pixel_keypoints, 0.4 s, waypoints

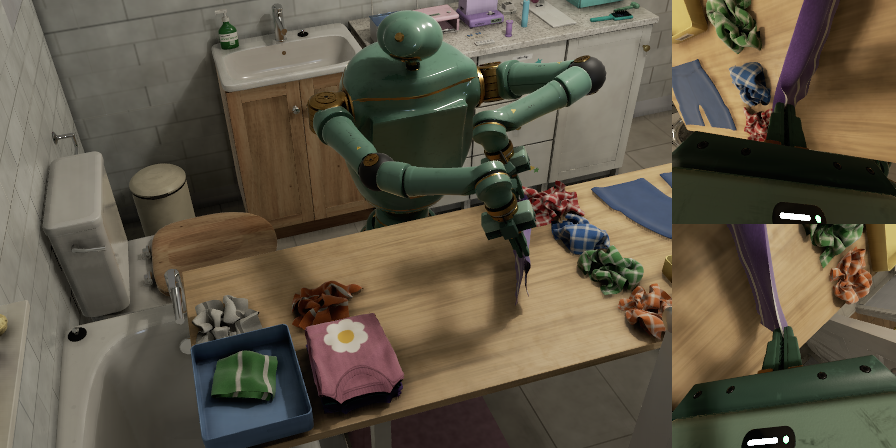R 429 61 1594, 46 74 49, 87 -28 -41, 3. L 463 -77 1762, 46 73 50, -87 28 40, 3. Base. Camera 1243, -7 -78 -62

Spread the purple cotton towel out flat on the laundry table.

R664485503677544503689538501 L662403504674460504684454502 B500500500
